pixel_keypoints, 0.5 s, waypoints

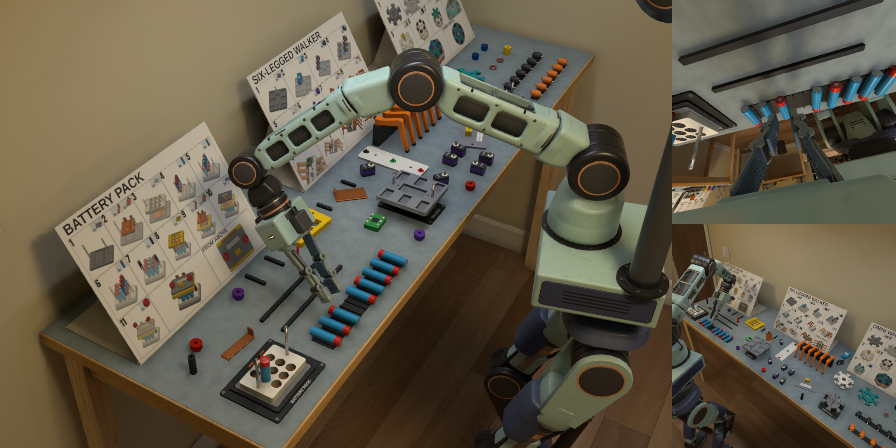R -17 125 1647, 52 82 24, 52 -52 68, 21. Base. Camera 1173, 1 -79 -61

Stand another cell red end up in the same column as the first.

R458543515 B500500500
